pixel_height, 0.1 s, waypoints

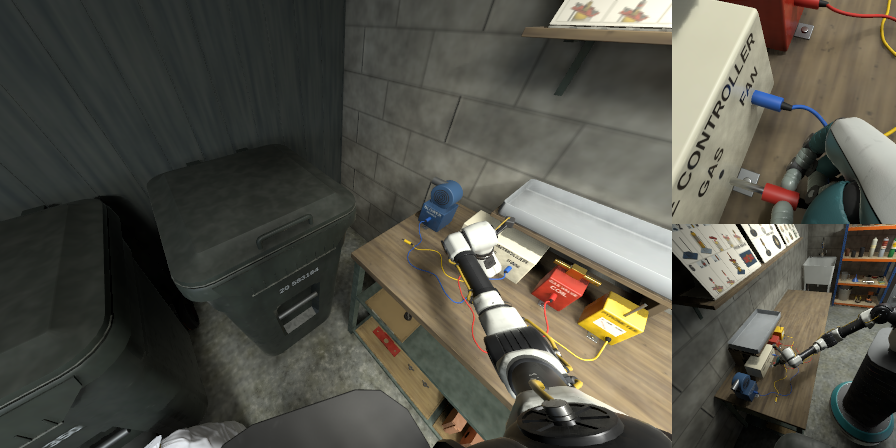R 510 636 490, 17 76 62, 57 44 -69, 2, tips 17 34 106, 18 57 107, 6 45 63, -10 43 56, -22 41 51. Base. Camera 676, 1 68 73, 100 -1 0

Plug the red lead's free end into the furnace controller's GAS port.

R477261041500500500499t500503499i501494498m500500500r500499500l500500500 B500500500
